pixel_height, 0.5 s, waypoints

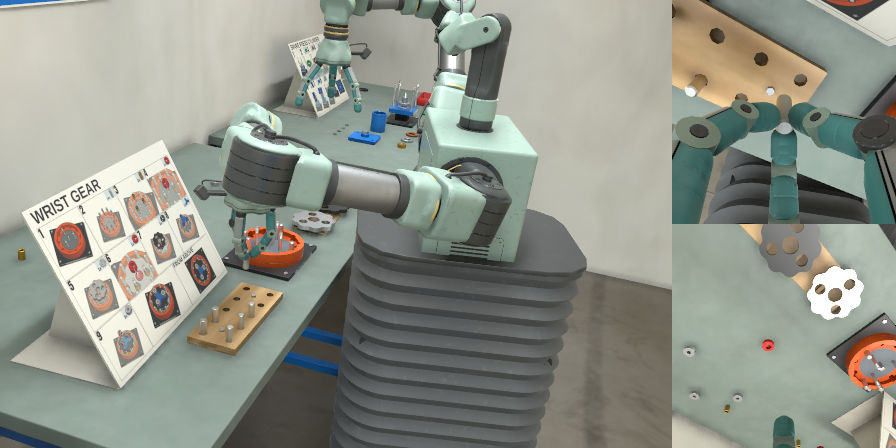R 24 382 1670, 0 100 0, -4 0 -100, 142, tips 0 -82 147, 71 41 147, -71 41 147. L -108 570 1169, 0 100 0, -66 0 75, 7, tips 0 12 146, 10 -6 146, -9 -5 146. Base. Camera 676, 4 39 92, 99 -11 0

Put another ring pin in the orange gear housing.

R328099294500500500500 L275220120500504499493t500491495i487508492m512507493 B500500500
